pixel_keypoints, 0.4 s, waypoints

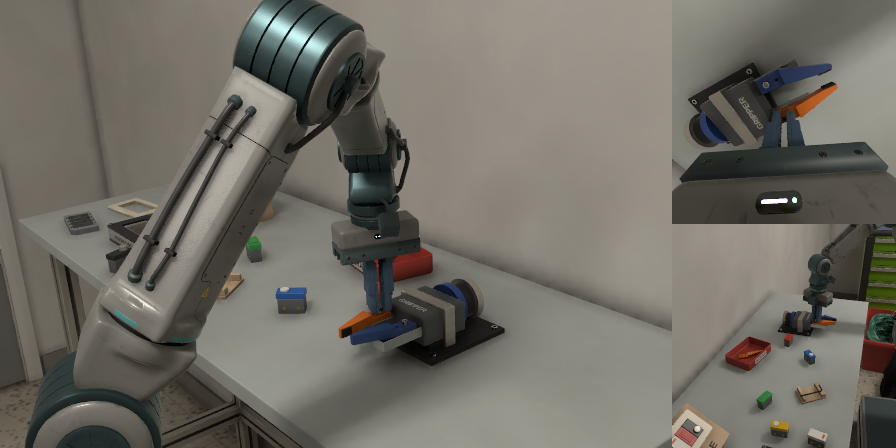R 61 108 1138, 8 94 34, -96 16 -23, 7. Camera 550, -7 -94 -33

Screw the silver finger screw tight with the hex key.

R538495501548618493537612510
